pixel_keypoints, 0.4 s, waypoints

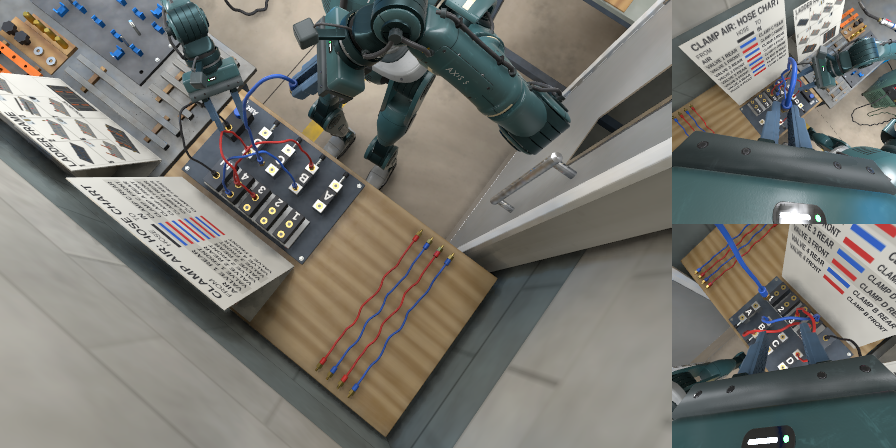R -230 -227 952, 23 71 66, -93 36 -7, 44. L -53 -212 667, -61 18 77, -4 -98 20, 12. Base. Camera 1208, 0 -19 -98

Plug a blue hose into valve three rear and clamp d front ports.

R374271503411340502383355502 L514236500464284498465302501 B500500500
